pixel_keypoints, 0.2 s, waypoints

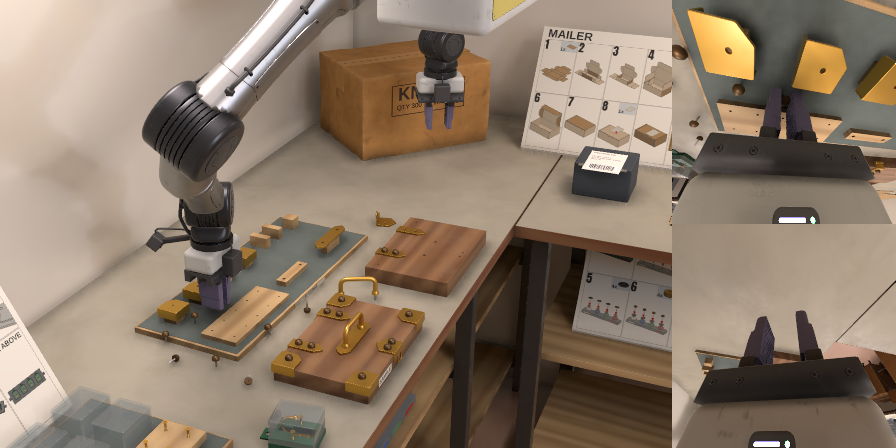R 220 -221 2100, 1 91 42, 100 -3 4, 30. L -202 124 1636, 0 90 43, 43 -39 82, 11. Base. Camera 1648, -1 -90 -43

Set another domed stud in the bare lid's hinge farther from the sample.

R603265500589346500612345500 L379501499387593498379602501 B500500500
